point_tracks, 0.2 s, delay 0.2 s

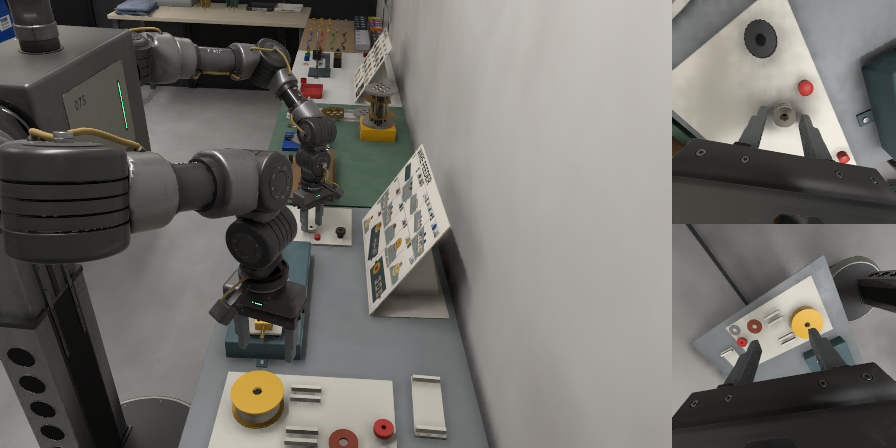R -106 187 793, -4 84 54, -95 -21 25, 66. L -71 0 1508, -5 84 54, -70 36 -61, 44. Camera 1705, 4 -84 -54
0: (263.5, 284.3, 0.728)
1: (292.1, 352.5, 0.782)
2: (240.7, 337.4, 0.804)
10: (311.5, 187.1, 1.443)
11: (302.5, 227.2, 1.489)
12: (318.6, 219.2, 1.528)

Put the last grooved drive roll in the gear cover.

0: (263.3, 284.5, 0.728)
1: (291.9, 352.8, 0.782)
2: (240.6, 337.6, 0.804)
10: (311.4, 188.7, 1.446)
11: (302.5, 228.7, 1.492)
12: (318.6, 220.7, 1.531)
